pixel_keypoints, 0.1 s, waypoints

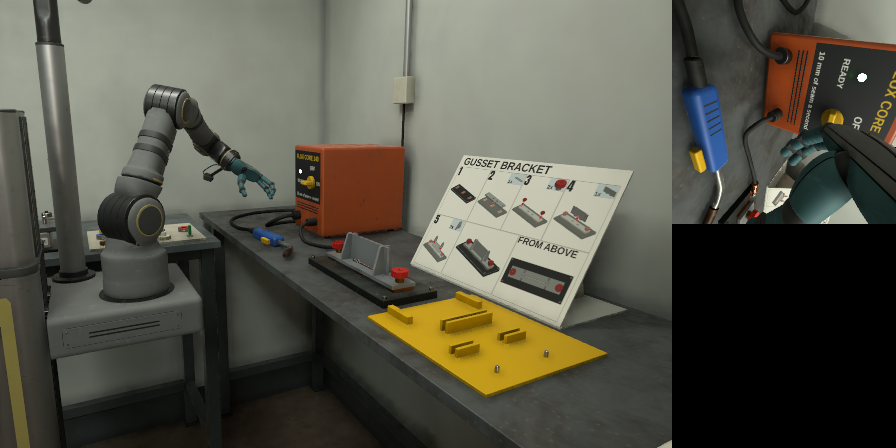R -219 -83 1356, 37 76 -53, 82 0 57, 68, tips 12 -1 104, 18 80 105, 3 79 105. Base. Camera 336, 1 -98 -21

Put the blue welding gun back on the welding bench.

R409406499404449497435451501i500500500m500500500 B500501500
